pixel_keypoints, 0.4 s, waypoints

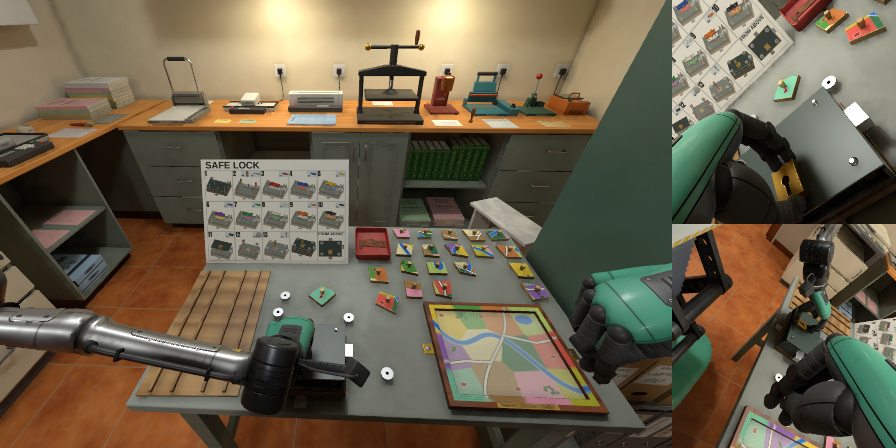R 290 157 310, 1 80 60, -100 -4 7, 0, tips 15 59 118, 24 48 125, 5 40 120, -10 42 60, -21 41 54. L -64 252 526, -5 76 64, -5 64 -77, 29, tips 16 -26 124, 24 -71 125, 6 -71 125, -10 -43 56, -22 -42 51. Base. Head 6 34. Camera 1395, -1 -80 -60

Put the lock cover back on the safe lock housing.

R838606501t501496502i498496498m501505503r500500500l500500500 L464651503463719508467685497t500498500i500501499m500501499r500500500l500500500 B500500500
